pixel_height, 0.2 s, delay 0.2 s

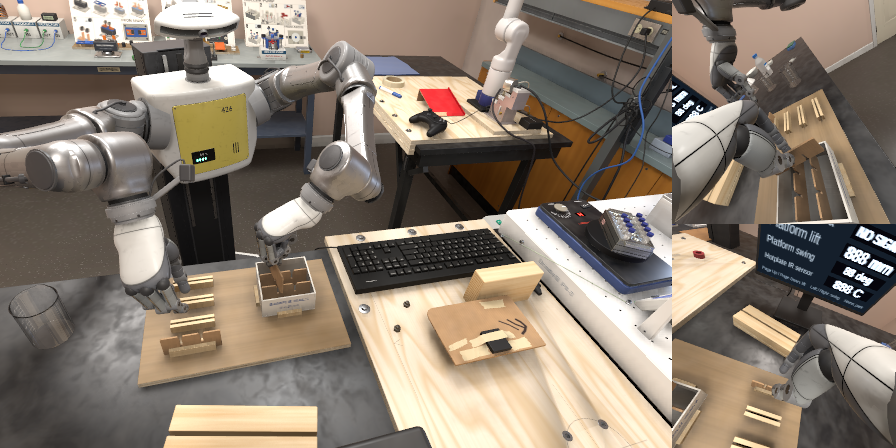R -202 504 414, 23 96 18, 18 14 -97, 9, tips 16 32 134, 17 69 135, 7 47 80, -11 43 71. L -73 541 547, -8 100 -5, 85 9 51, 0, tips 17 -42 134, 18 -56 135, 7 -49 68, -11 -46 60. Base. Camera 657, 6 62 78, 100 -9 0

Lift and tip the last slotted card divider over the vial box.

R186322090474495519499t500500499i500500500m500499499r500501500 L273260113500500500500t501490497i502510496m500501501r500501501 B500500500
